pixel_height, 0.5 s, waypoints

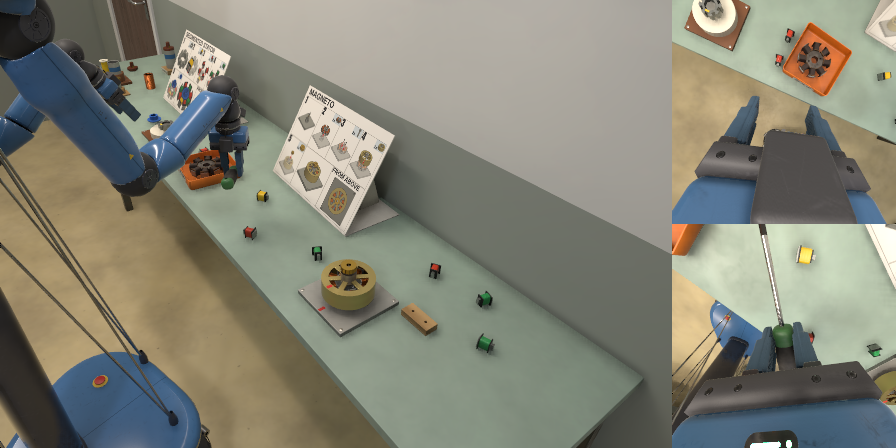R -274 685 1187, 0 100 0, 100 0 -3, 27. L -600 594 1365, 33 86 40, 77 0 -64, 68. Base. Camera 836, 0 59 81, 100 -1 0

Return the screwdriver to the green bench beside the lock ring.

R232169152500500500473 L126111242500500500500 B534658503
